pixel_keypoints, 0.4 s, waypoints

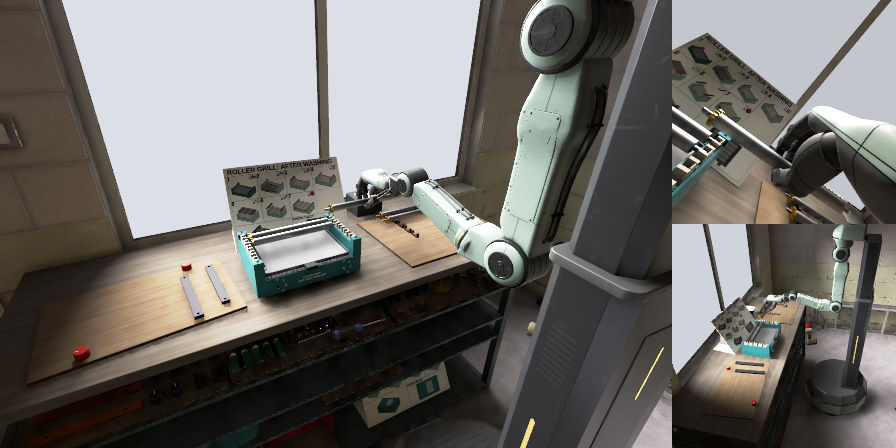R 99 -81 1196, -20 56 81, -38 -80 46, 16, tips 19 37 148, 31 72 150, 8 72 150, -14 51 68. Base. Camera 633, -1 -90 -44

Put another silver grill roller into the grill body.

R502450426493485440491477433t502517495i499492497m500492497r500499500 B500500500
